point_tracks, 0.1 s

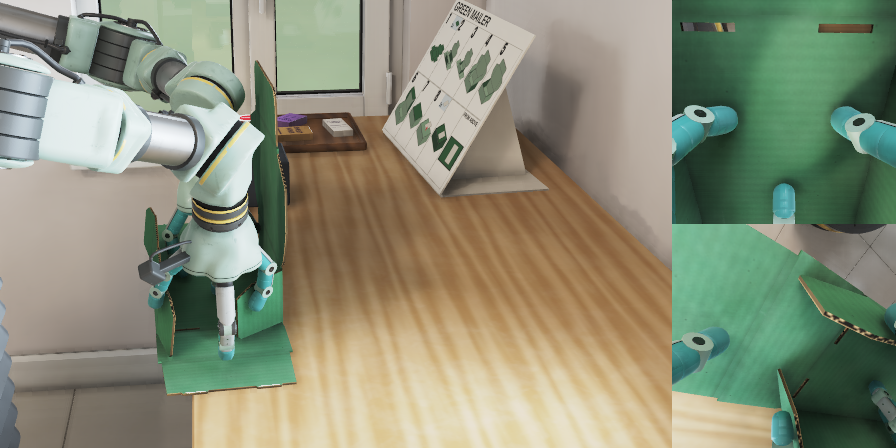R -133 108 1252, -6 78 62, -18 -62 76, 105, tips 0 -51 147, 72 41 146, -42 23 146. L -164 63 1454, 0 94 34, 75 -22 62, 74, tips 0 45 146, 39 -22 147, -39 -22 147. Base. Camera 1355, 0 -94 -34
0: (219.5, 236.1, 1.177)
1: (226.0, 354.8, 1.204)
2: (215.4, 280.8, 1.300)
3: (0.000, -0.051, 0.147)
4: (0.072, 0.041, 0.146)
5: (-0.042, 0.023, 0.146)
10: (210.0, 184.8, 1.413)
11: (241.5, 261.4, 1.483)
12: (183.8, 278.7, 1.424)
13: (0.000, 0.045, 0.146)
14: (0.039, -0.022, 0.147)
15: (-0.039, -0.022, 0.147)
base: (0.000, 0.000, 0.000)

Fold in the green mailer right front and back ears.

0: (221.5, 236.2, 1.179)
1: (227.6, 353.8, 1.208)
2: (217.4, 280.5, 1.301)
3: (0.000, -0.053, 0.147)
4: (0.069, 0.040, 0.147)
5: (-0.040, 0.023, 0.146)
10: (209.4, 192.2, 1.416)
11: (240.6, 267.7, 1.486)
12: (184.9, 285.6, 1.429)
13: (0.000, 0.045, 0.147)
14: (0.034, -0.023, 0.147)
15: (-0.039, -0.021, 0.148)
